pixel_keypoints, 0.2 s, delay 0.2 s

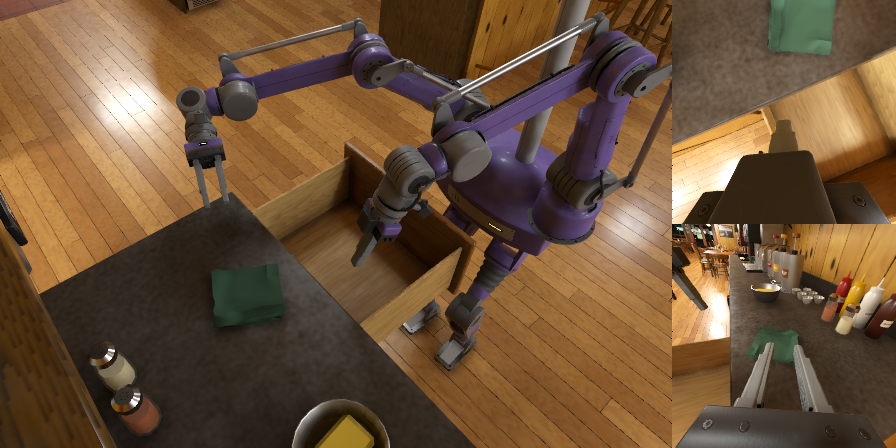R -256 -51 1019, 28 91 -31, -95 22 -20, 29. L 44 73 979, -34 69 64, -37 -72 59, 0. Camera 1149, 1 -64 -77

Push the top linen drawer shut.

R369390500391459500368466500 L586461532560517533565528533
